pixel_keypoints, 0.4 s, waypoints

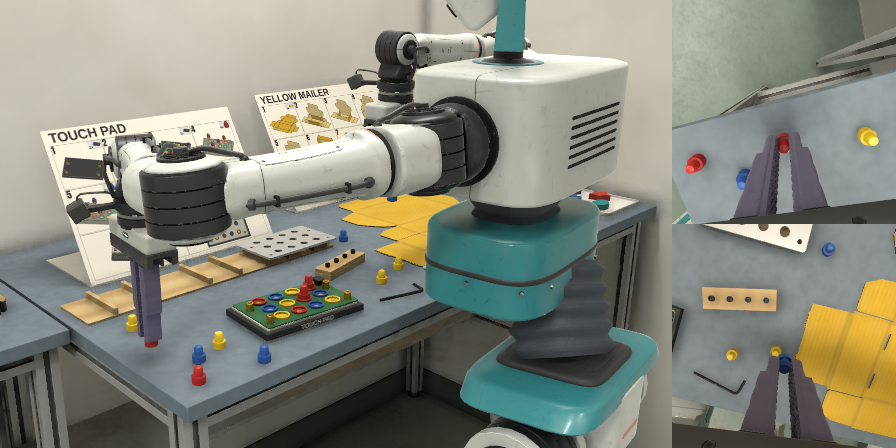R 109 -68 1460, 0 95 31, 63 -24 74, 12. L -273 155 1131, 0 95 30, -61 -24 76, 12. Base. Camera 1354, 0 -95 -30

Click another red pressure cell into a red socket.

R558351500553446503559443497 L331493503334605499340612507 B500500500
